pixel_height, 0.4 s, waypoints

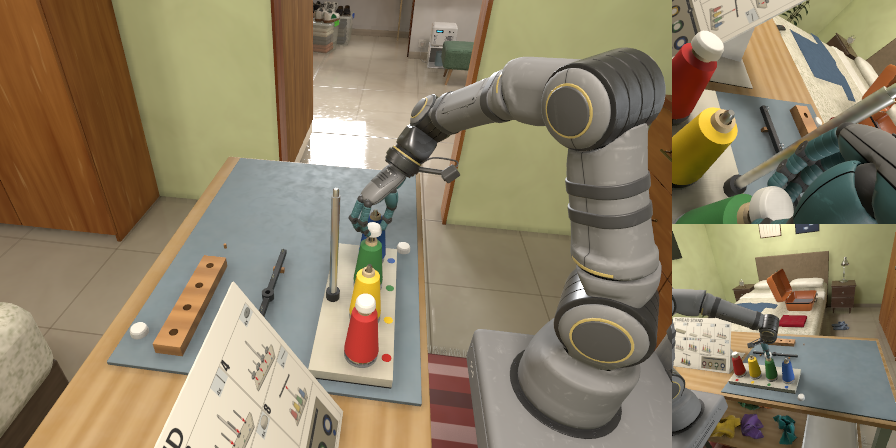R 83 481 649, -1 100 0, -89 0 -45, 23, tips 13 22 104, 18 56 105, 3 57 105. Base. Camera 662, 2 59 81, 100 -3 0

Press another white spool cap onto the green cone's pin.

R373234165500500500485t501511497i499494498m500495498 B500500500
